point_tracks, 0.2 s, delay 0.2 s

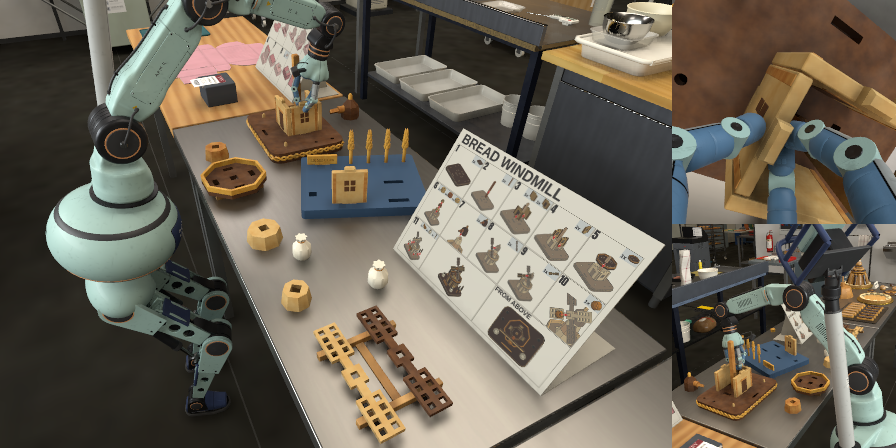R -99 -361 1393, -31 75 58, -41 -66 63, 7, tips 0 -22 146, 6 2 147, -6 1 147. Base. Camera 690, 0 -79 -61
0: (313.4, 65.3, 1.323)
1: (303.8, 105.4, 1.385)
2: (300.6, 101.0, 1.402)
3: (0.000, -0.022, 0.146)
4: (0.006, 0.002, 0.147)
5: (-0.006, 0.001, 0.147)
base: (0.000, 0.000, 0.000)

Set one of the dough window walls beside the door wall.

0: (313.3, 65.3, 1.323)
1: (304.3, 106.1, 1.382)
2: (300.1, 100.3, 1.404)
3: (0.000, -0.028, 0.145)
4: (0.008, 0.005, 0.147)
5: (-0.008, 0.005, 0.147)
